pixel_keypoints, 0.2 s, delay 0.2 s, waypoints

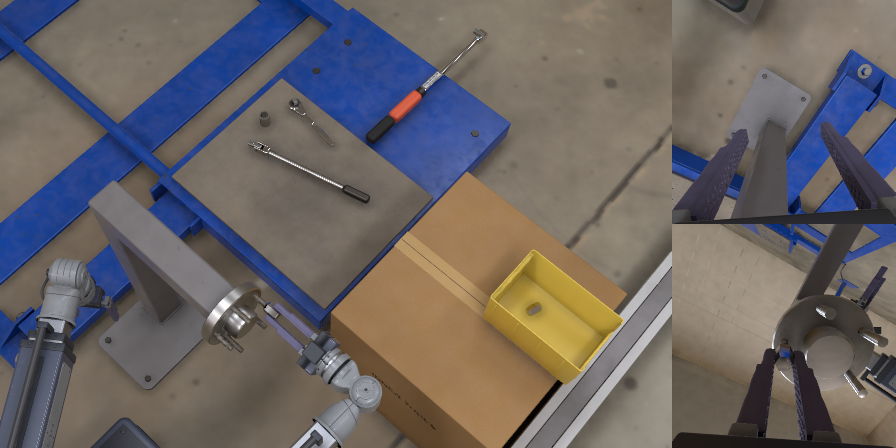R -120 179 1780, -74 -62 28, -63 78 5, 19. L -543 203 2027, -1 42 91, -99 -11 4, 80. Camera 2318, 1 -42 -91

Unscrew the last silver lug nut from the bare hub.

R484694499440630493440639506 L248605500239629500282636500
